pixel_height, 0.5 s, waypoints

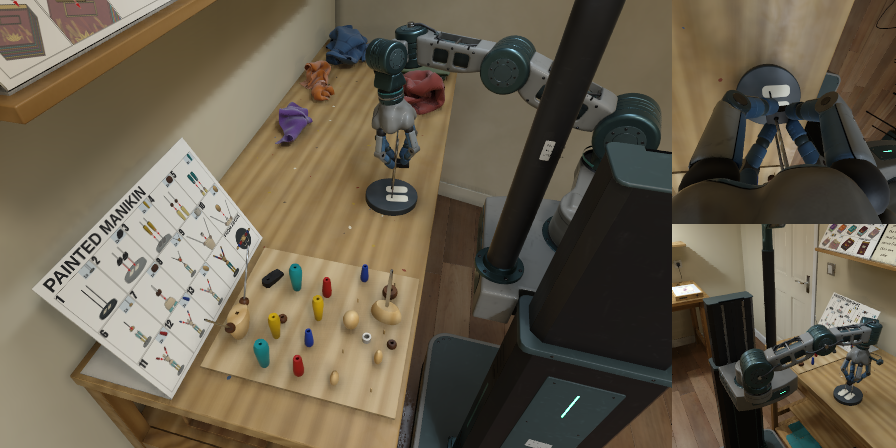R 160 638 934, 19 98 -5, 65 -17 -74, 21, tips 0 -23 156, 16 0 152, 0 17 154, -28 0 157. Base. Camera 758, 0 68 73, 100 0 0

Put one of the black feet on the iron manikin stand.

R398156120500500500524t500488501i515500504m500514503r489500500 B500500500
